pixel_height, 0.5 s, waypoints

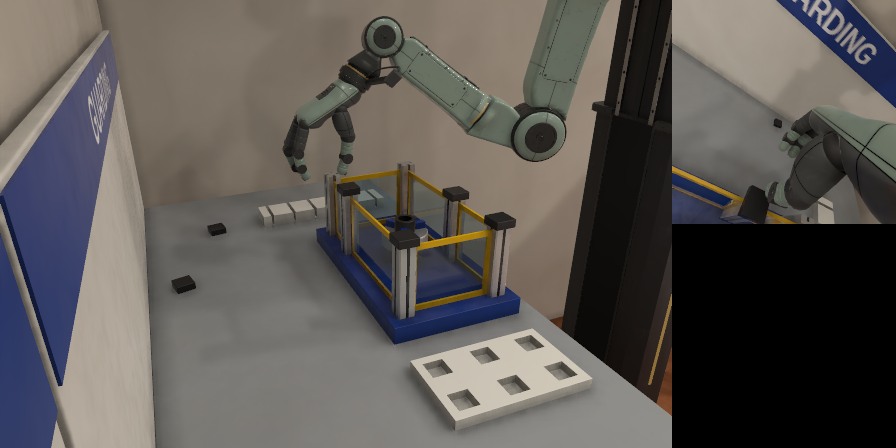R -36 315 974, -1 100 0, -97 -1 -24, 53, tips 20 20 149, 27 92 150, 5 92 150, -16 93 145. Base. Camera 532, -1 41 91, 100 4 0

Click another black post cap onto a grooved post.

R242166235500571501499t500500500i500500500m500500501r500499500 B500500500
